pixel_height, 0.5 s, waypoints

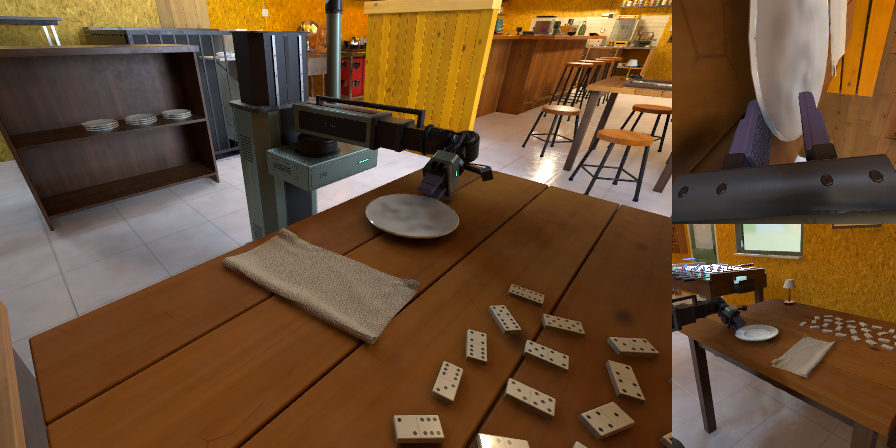R 219 328 707, -62 43 -65, -30 -90 -31, 28. Camera 359, 0 50 86, 100 -1 0

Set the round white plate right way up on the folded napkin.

R426193031500500500472
